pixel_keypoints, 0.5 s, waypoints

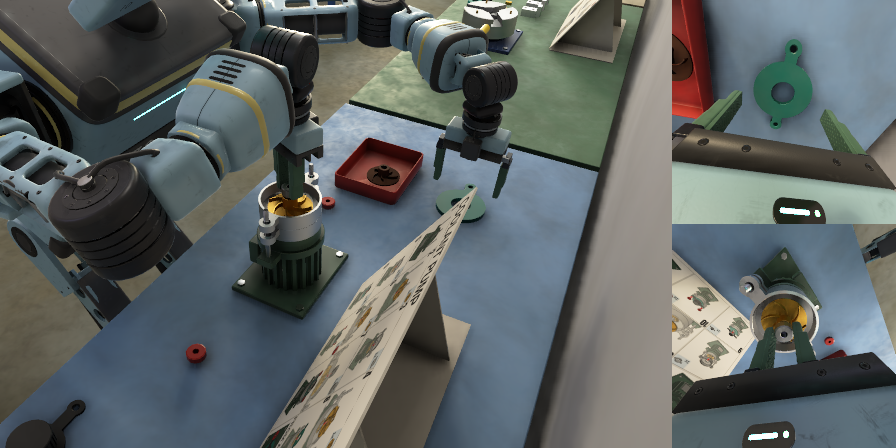R -72 -60 865, -2 76 65, -61 -52 59, 25. L 258 -84 1104, -4 76 65, 89 33 -33, 110. Base. Camera 707, 3 -76 -65

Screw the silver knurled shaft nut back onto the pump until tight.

R451339501451447507455436494 L641356500661450500598421500 B500500500
